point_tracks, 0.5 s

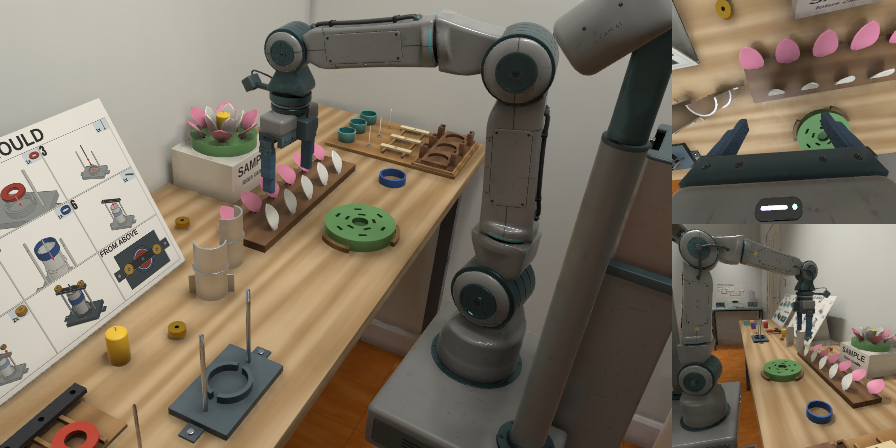R -84 -90 1121, -6 85 52, 51 -42 75, 105. Camera 649, 6 -85 -52
0: (289.1, 108.0, 1.058)
1: (266.3, 185.4, 1.074)
2: (306.7, 159.8, 1.168)

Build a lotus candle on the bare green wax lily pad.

0: (254.4, 125.3, 0.989)
1: (232.6, 206.5, 1.009)
2: (274.9, 179.7, 1.095)
